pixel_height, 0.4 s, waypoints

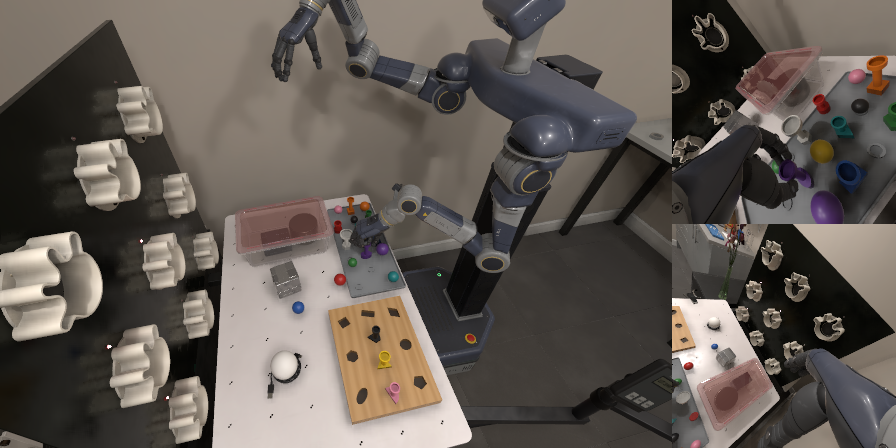R -101 311 897, 0 100 0, -75 0 -66, 96, tips 15 -12 123, 21 106 124, 4 106 125, -13 107 122, -28 104 102. L 79 803 717, 0 100 0, 100 0 -10, 27, tips 15 -26 125, 24 -68 125, 7 -68 125, -10 -40 66, -21 -39 59. Base. Camera 881, -2 70 71, 100 3 0

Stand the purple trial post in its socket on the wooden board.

R301070571t500500500 L366239096500497500483t500494498i499504499m500503499r500500496l501500497 B500500500
